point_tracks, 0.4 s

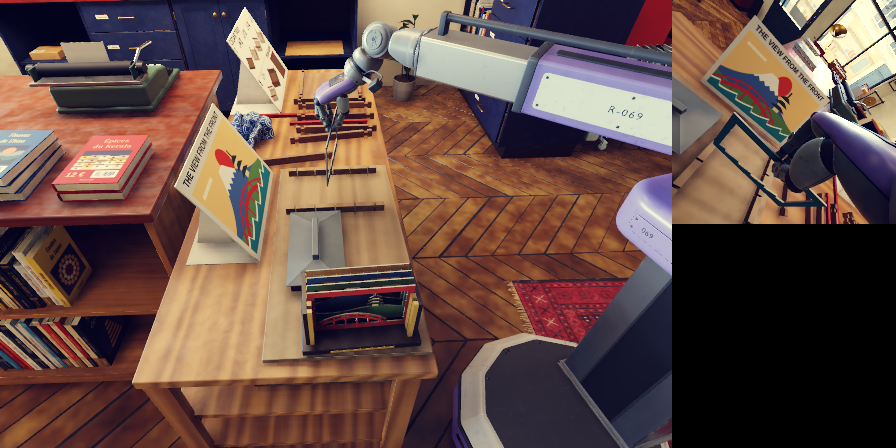R -12 -239 947, 1 66 75, -100 0 2, 0, tips 16 39 122, 21 54 121, 4 53 123, -13 52 119, -28 50 106. Base. Camera 680, -1 -73 -68
0: (328.9, 80.1, 0.857)
1: (334.2, 125.8, 0.947)
2: (326.1, 125.8, 0.947)
3: (0.016, 0.039, 0.122)
4: (0.021, 0.054, 0.121)
5: (0.004, 0.053, 0.123)
6: (-0.013, 0.052, 0.119)
7: (-0.028, 0.050, 0.106)
base: (0.000, 0.000, 0.000)

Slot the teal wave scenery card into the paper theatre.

0: (327.7, 56.3, 0.822)
1: (333.4, 106.1, 0.912)
2: (324.9, 106.2, 0.913)
3: (0.016, 0.046, 0.120)
4: (0.021, 0.052, 0.120)
5: (0.004, 0.050, 0.122)
6: (-0.013, 0.051, 0.119)
